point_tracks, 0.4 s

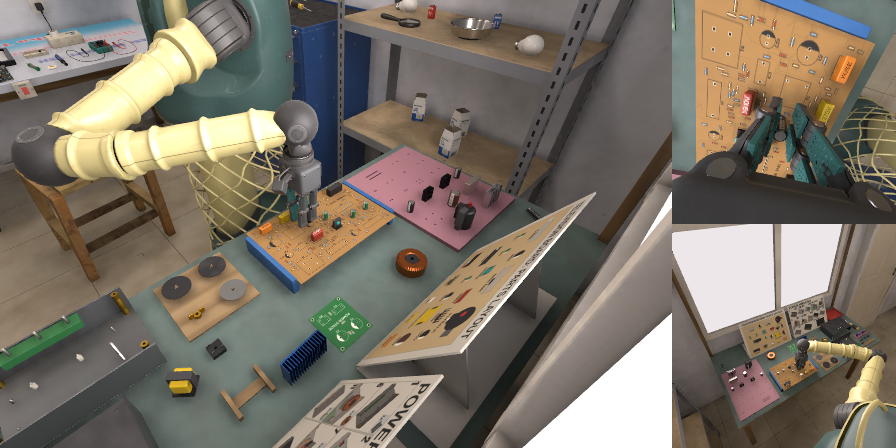R -77 -24 848, 0 73 68, -69 -49 54, 17. Base. Camera 629, 0 -74 -68
0: (298.8, 170.7, 0.766)
1: (307.3, 216.8, 0.838)
2: (297.4, 209.3, 0.858)
base: (0.000, 0.000, 0.000)

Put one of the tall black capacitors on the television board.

0: (299.0, 172.1, 0.769)
1: (306.8, 217.3, 0.842)
2: (298.5, 211.1, 0.858)
